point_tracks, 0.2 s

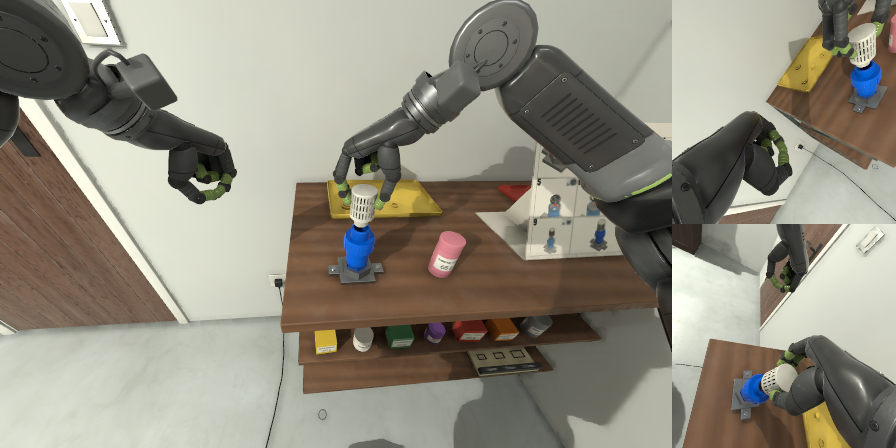R 44 -43 366, -4 79 61, -92 -27 29, 34, tips 15 21 124, 24 69 125, 6 70 125, -10 43 56, -22 42 51. L -189 -39 354, -4 79 61, -38 55 -74, 0, tips 17 -40 106, 19 -50 107, 7 -44 67, -10 -42 59, -21 -41 54. Base. Head -8 22. Camera 1204, 3 -79 -61
0: (372.3, 117.8, 0.293)
1: (378.2, 200.9, 0.358)
2: (346.8, 193.2, 0.374)
3: (0.015, 0.021, 0.124)
4: (0.024, 0.069, 0.125)
5: (0.006, 0.070, 0.125)
6: (-0.010, 0.043, 0.056)
7: (-0.022, 0.042, 0.051)
10: (187.7, 116.3, 0.281)
11: (210.1, 201.5, 0.346)
12: (220.0, 195.6, 0.361)
13: (0.017, -0.040, 0.106)
14: (0.019, -0.050, 0.107)
15: (0.007, -0.044, 0.067)
16: (-0.010, -0.042, 0.059)
17: (-0.021, -0.041, 0.054)
base: (0.000, 0.000, 0.000)
head: (-0.132, 0.386)

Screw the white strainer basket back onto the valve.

0: (372.7, 118.5, 0.295)
1: (374.1, 200.0, 0.362)
2: (351.4, 194.5, 0.374)
3: (0.017, 0.049, 0.116)
4: (0.022, 0.055, 0.121)
5: (0.005, 0.055, 0.120)
7: (-0.021, 0.042, 0.051)
10: (187.8, 116.3, 0.281)
11: (210.2, 201.6, 0.347)
12: (220.0, 195.6, 0.361)
13: (0.017, -0.043, 0.104)
14: (0.019, -0.048, 0.106)
16: (-0.010, -0.041, 0.060)
17: (-0.021, -0.040, 0.054)
